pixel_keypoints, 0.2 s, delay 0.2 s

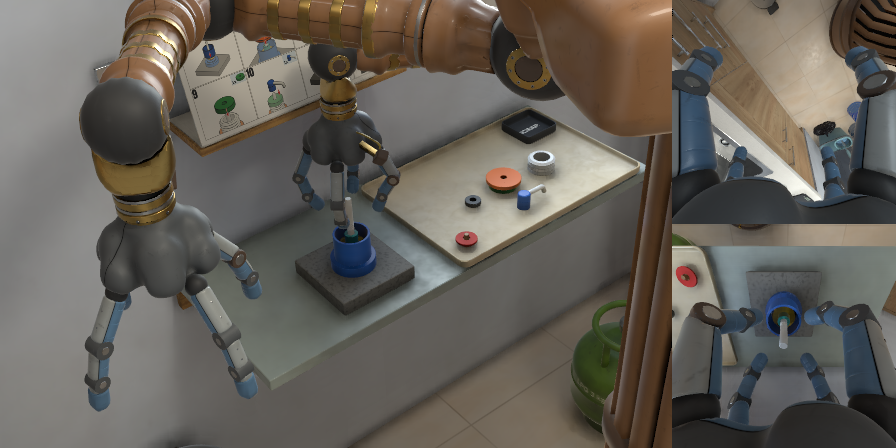R 21 -39 1610, 9 80 60, -98 -3 19, 84, tips 0 -52 179, 51 0 179, 0 52 179, -51 0 179. L -175 128 1032, 8 80 60, 68 -48 55, 195, tips 0 110 179, 110 0 179, 0 -110 179, -110 0 179. Camera 1107, -8 -80 -60

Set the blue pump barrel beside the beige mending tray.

R508424525540508524487506523t500500500i500500500m500500500r500500500 L323545500
